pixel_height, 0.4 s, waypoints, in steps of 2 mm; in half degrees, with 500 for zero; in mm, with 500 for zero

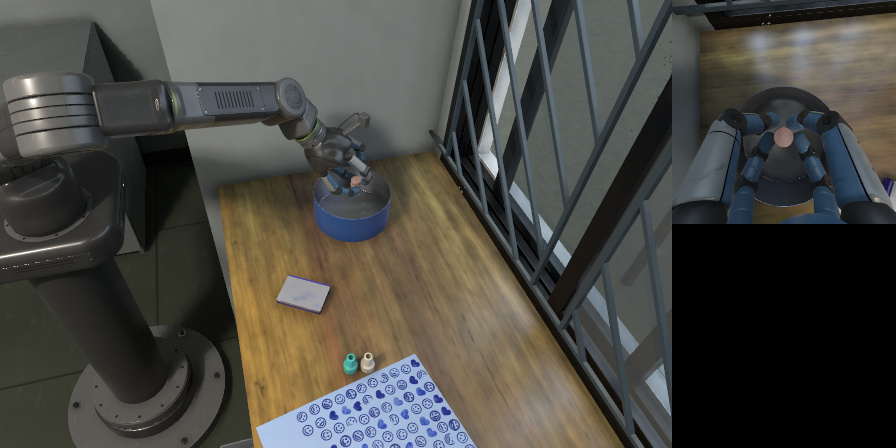R 50 686 779, 60 80 8, -46 42 -78, 24, tips 0 -18 145, 15 0 143, 3 21 146, -22 -4 146. Camera 1540, 0 73 69, 100 0 0

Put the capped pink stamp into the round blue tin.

R356197401500500500485t500500500i500500500m497495498r506503498
